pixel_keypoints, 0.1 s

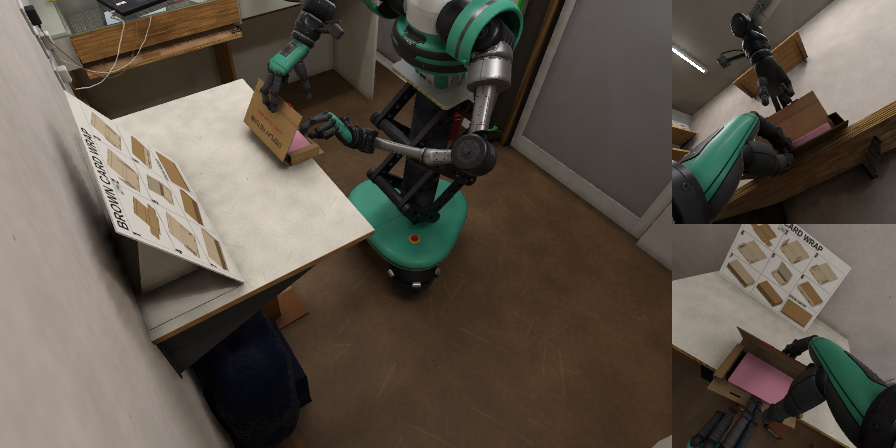R -114 -308 1083, 2 76 65, -82 39 -42, 89, tips 15 -6 125, 23 98 126, 6 99 125, -9 40 66, -21 39 59. L -89 -244 1176, -88 40 -24, 6 61 79, 0, tips 15 -41 124, 25 -52 126, 7 -53 125, -10 -43 56, -22 -41 51. Base. Camera 1694, -1 -64 -77

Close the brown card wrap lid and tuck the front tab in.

R455246514479305513445326521t500500500i500499500m500500500r500500500l499500499 L505342500467369500466360500t504475489i496512495m498509495r500500500l501501500 B500500500
